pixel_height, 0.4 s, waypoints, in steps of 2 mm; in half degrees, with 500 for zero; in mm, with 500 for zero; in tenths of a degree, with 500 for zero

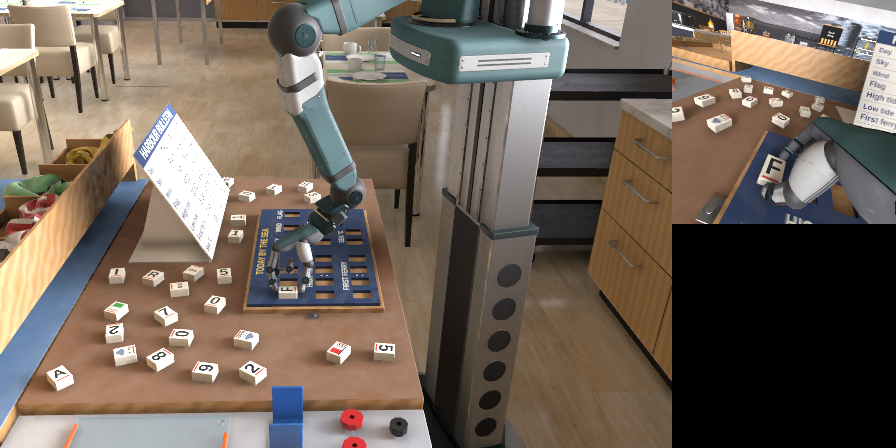R -91 706 1150, -5 88 -48, -100 -1 8, 25, tips 16 18 124, 15 72 126, 6 44 66. Base. Camera 1540, 1 44 90, 100 -2 0

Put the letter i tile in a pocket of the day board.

R271266438500500500509t499495500i500508500m500500507 B500500500
